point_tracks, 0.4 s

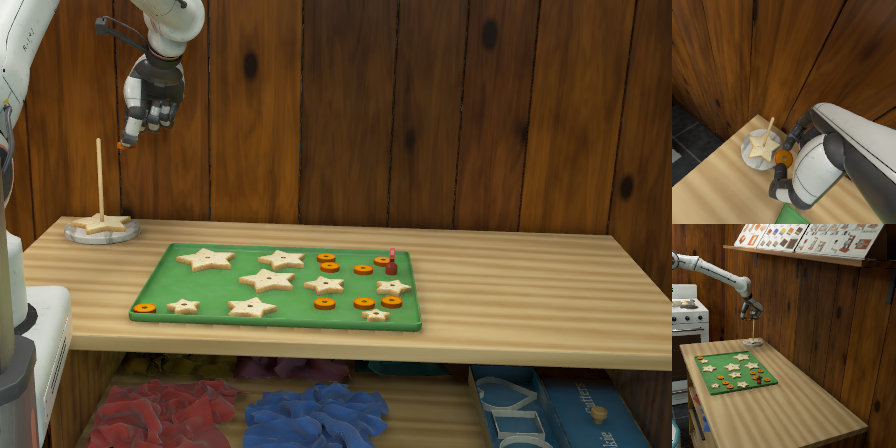R -395 -146 1707, -27 95 13, -21 -19 96, 15, tips 25 40 155, 25 90 156, 9 64 89, -14 61 80, -32 59 72. Base. Camera 573, 3 -96 -29
0: (141.1, 84.0, 1.692)
1: (125.6, 146.9, 1.690)
2: (125.8, 145.0, 1.724)
3: (0.025, 0.040, 0.155)
4: (0.025, 0.090, 0.156)
5: (0.009, 0.064, 0.089)
6: (-0.014, 0.061, 0.080)
7: (-0.032, 0.059, 0.072)
base: (0.000, 0.000, 0.000)

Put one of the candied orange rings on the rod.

0: (115.0, 73.3, 1.740)
1: (99.5, 133.8, 1.750)
2: (100.9, 132.8, 1.769)
3: (0.025, 0.048, 0.153)
4: (0.026, 0.083, 0.154)
6: (-0.015, 0.061, 0.080)
7: (-0.031, 0.059, 0.073)
